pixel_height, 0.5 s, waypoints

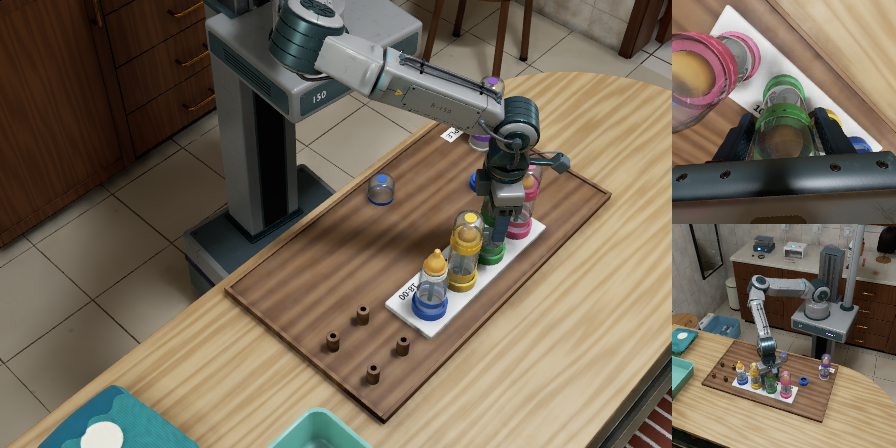R 292 1142 1003, 0 100 0, 5 0 -100, 64. Base. Camera 1260, 1 76 65, 100 -1 0

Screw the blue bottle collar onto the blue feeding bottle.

R495212134 B500500500
